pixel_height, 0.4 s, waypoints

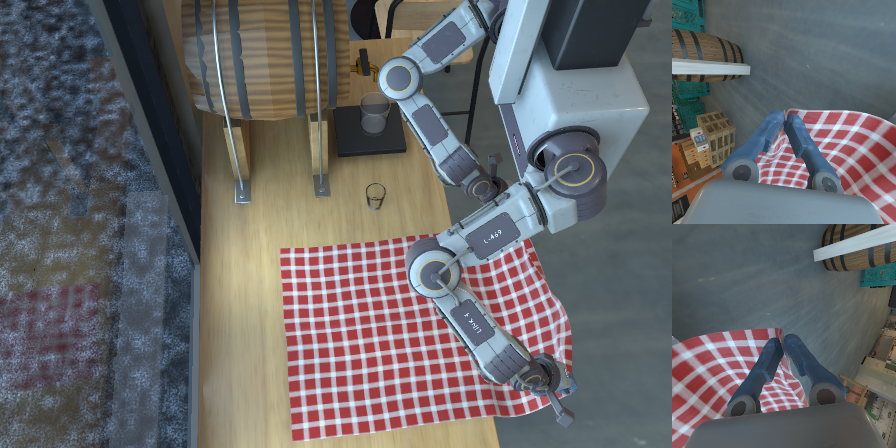R 413 1271 823, 69 72 6, 72 -69 7, 2. L 452 1271 409, 69 72 6, -72 69 -7, 2. Base. Camera 1391, 0 85 52, 100 0 0

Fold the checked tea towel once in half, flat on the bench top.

R483194188500500502498 L530379189500500501498
